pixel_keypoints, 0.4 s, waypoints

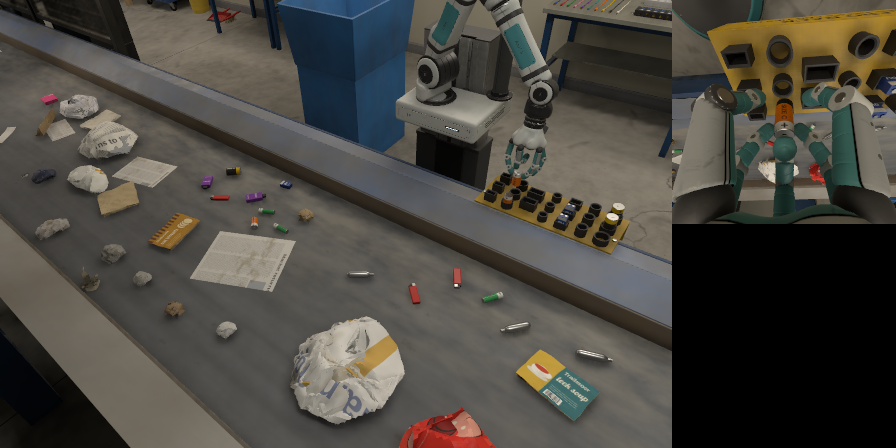R 578 -166 1535, -9 85 51, -14 50 -86, 43, tips 0 -47 147, 45 -15 147, 13 16 150, 13 -17 93, -18 -7 149. Base. Camera 1189, -8 -74 -66

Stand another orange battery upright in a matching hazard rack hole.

R692373518679421513684431519t500500500i500500500m497497498r500500500l504502498 B500500500
